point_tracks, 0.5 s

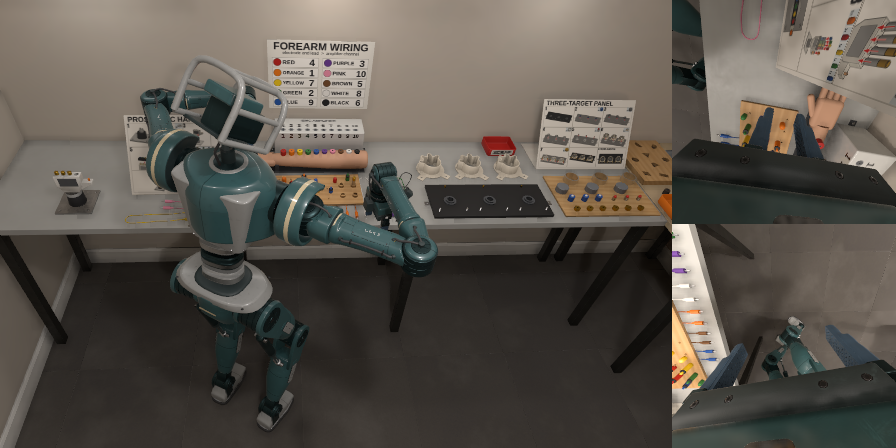R 125 2 1565, -6 71 70, 30 69 -66, 110. L -321 -290 1845, -7 71 70, -7 -71 71, 30. Base. Camera 2120, 6 -71 -71
0: (379.0, 195.4, 1.481)
1: (367.4, 209.9, 1.609)
2: (381.6, 238.1, 1.522)
10: (247.4, 118.0, 1.760)
11: (249.6, 141.6, 1.862)
12: (248.9, 149.5, 1.827)
base: (0.000, 0.000, 0.000)

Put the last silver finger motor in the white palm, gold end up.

0: (379.1, 195.4, 1.481)
1: (367.4, 209.9, 1.608)
2: (381.7, 238.2, 1.522)
10: (276.5, 124.3, 1.792)
11: (277.3, 147.1, 1.894)
12: (277.0, 155.0, 1.859)
